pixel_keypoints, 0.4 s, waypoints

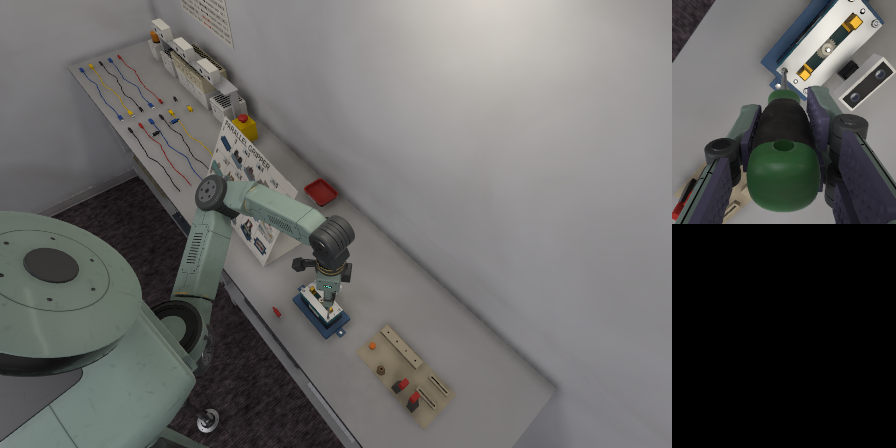R -17 173 952, -4 59 80, 13 -79 59, 30. Base. Camera 1094, 3 -59 -81

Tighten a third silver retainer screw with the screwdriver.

R493566495492608505493596487 B500500500
